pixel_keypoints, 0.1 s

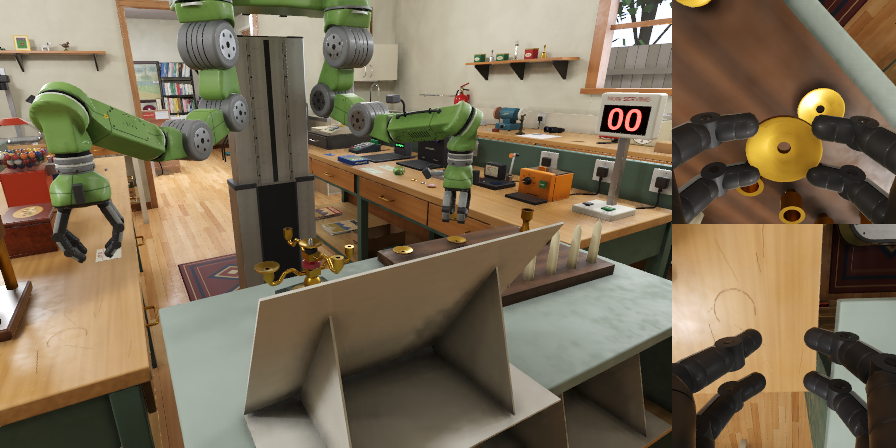R -454 48 772, 2 94 33, 89 -17 42, 29, tips 18 -23 147, 18 22 147, -18 22 147, -18 -22 147. L 309 -7 1059, 3 94 33, 39 -32 86, 32, tips 18 24 130, 18 -24 129, -18 -24 129, -18 24 129. Base. Camera 1321, -2 -94 -33

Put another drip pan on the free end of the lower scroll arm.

R246444500243540499277531502t500500499i500500500m500500500r500500500 L606427470604494466601500477t500495498i500508496m500509496r500491496 B500500500
